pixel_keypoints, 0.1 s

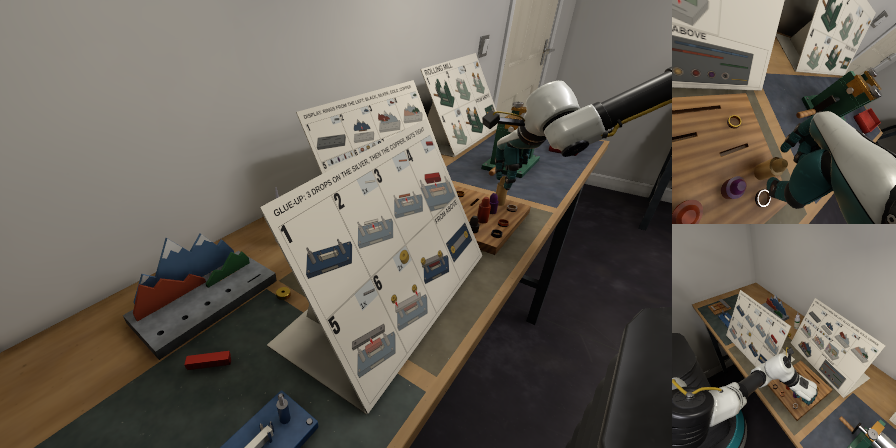R 399 -107 875, 4 85 52, 4 -52 85, 23, tips 15 20 124, 15 73 125, 7 44 74, -10 40 66, -21 39 60. Base. Camera 1345, -4 -85 -52

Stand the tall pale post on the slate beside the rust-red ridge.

R675365507666443510662433503t500500500i500500500m500500500l500500500 B500500500
